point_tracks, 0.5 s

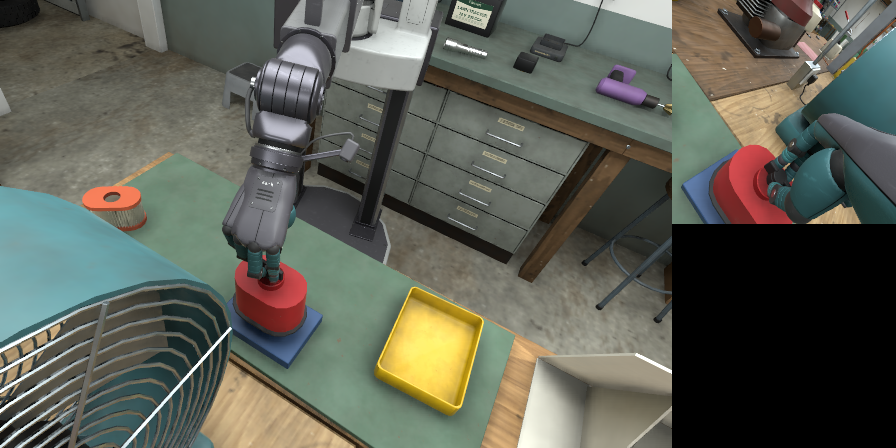R -90 58 566, -13 69 71, -20 68 -70, 9, tips 15 35 122, 24 60 122, 6 57 122, -8 29 64, -17 31 57. Camera 610, 13 -69 -71
0: (271.3, 201.6, 0.480)
1: (272.5, 257.4, 0.576)
2: (265.9, 273.2, 0.556)
3: (0.015, 0.035, 0.122)
4: (0.024, 0.060, 0.122)
5: (0.006, 0.057, 0.122)
6: (-0.008, 0.029, 0.064)
7: (-0.017, 0.031, 0.057)

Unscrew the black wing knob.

0: (270.5, 200.8, 0.478)
1: (268.7, 259.0, 0.571)
2: (269.8, 270.6, 0.557)
3: (0.017, 0.055, 0.113)
4: (0.022, 0.049, 0.119)
5: (0.006, 0.050, 0.119)
6: (-0.008, 0.029, 0.063)
7: (-0.016, 0.030, 0.057)
